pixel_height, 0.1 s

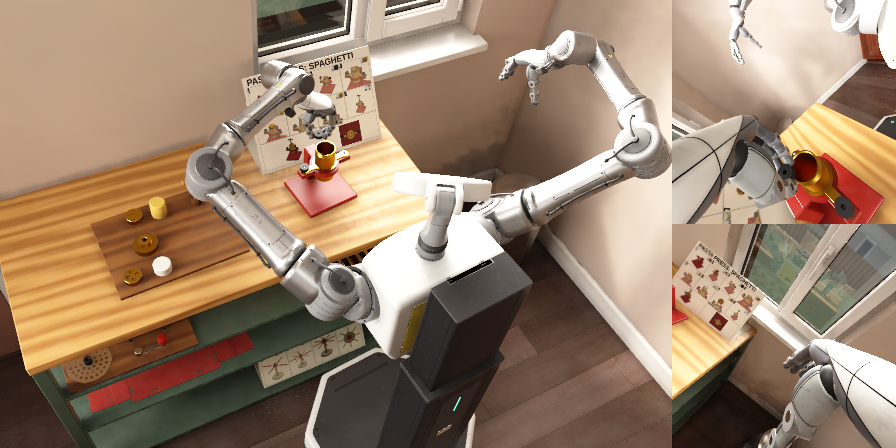R 586 1206 1468, 0 100 0, -51 0 86, 104, tips 9 -10 133, 25 112 135, 7 113 135, -11 113 131. L 34 1313 1363, -1 100 0, -96 0 -29, 18, tips 16 -32 134, 26 -65 135, 7 -67 135, -11 -47 60. Base. Camera 1554, 5 78 62, 100 -6 0

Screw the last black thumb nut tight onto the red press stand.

R518087347500500500500 L337131233499536499485t500488497i499505498m500506498r500500500 B500500500
